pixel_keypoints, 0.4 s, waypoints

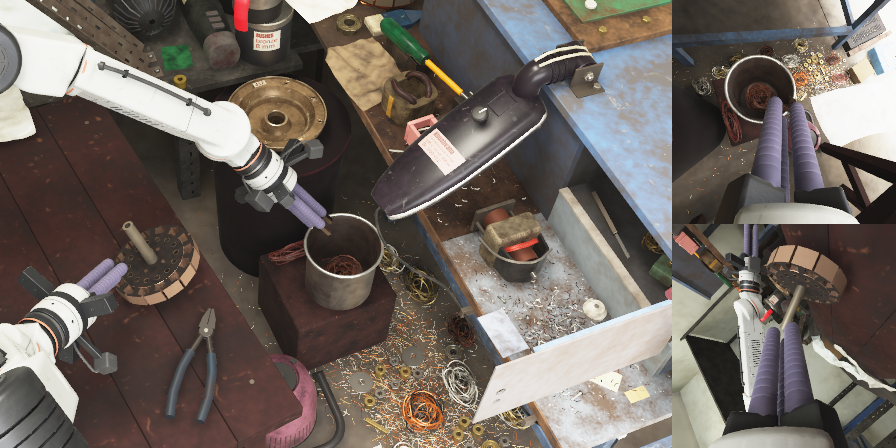R -319 68 1406, 35 -44 83, -11 86 50, 9. L -34 -9 1680, 60 56 57, 32 48 -81, 13. Camera 1723, 9 -61 -79

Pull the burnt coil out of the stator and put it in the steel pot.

R230633500279561501279577498 L454465540500520544496513537
